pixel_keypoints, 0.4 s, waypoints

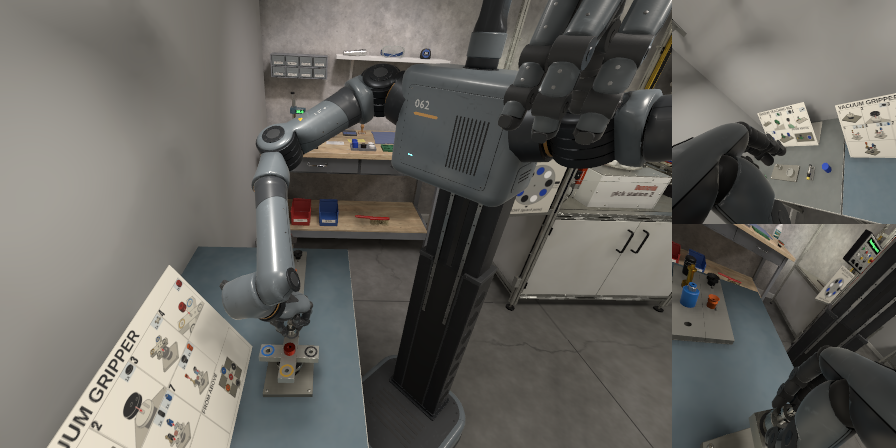R -106 242 758, -3 83 56, 69 -39 61, 16, tips 17 28 123, 25 62 125, 6 60 124, -13 42 56. L 176 -93 251, -4 86 51, 74 -31 59, 96, tips 17 13 122, 29 -106 123, 6 -107 125, -18 -107 121. Base. Camera 700, 4 -86 -51

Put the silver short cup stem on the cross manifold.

R452602505451658511458651499t502514496i499493497m500494498r500500500 L803085499 B500500500
